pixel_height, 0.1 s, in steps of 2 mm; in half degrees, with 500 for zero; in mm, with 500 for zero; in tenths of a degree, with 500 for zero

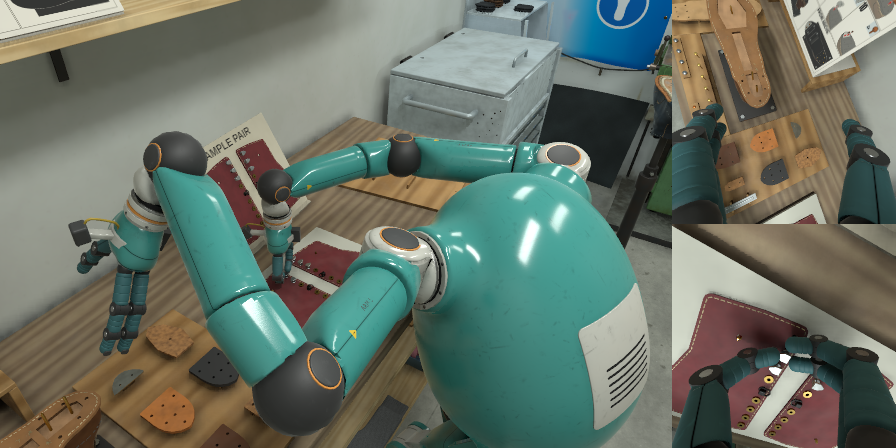R -122 759 857, 0 100 0, 6 0 100, 6, tips 0 -13 130, 12 10 130, -12 12 131. L -319 482 489, -54 82 -18, -55 -19 81, 126, tips 0 75 145, 12 -74 147, -12 -74 147. Base. Camera 1611, 0 58 81, 100 0 0

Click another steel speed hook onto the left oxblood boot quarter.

R281274425500503500496t500501498i500501500m500496498 B500500500
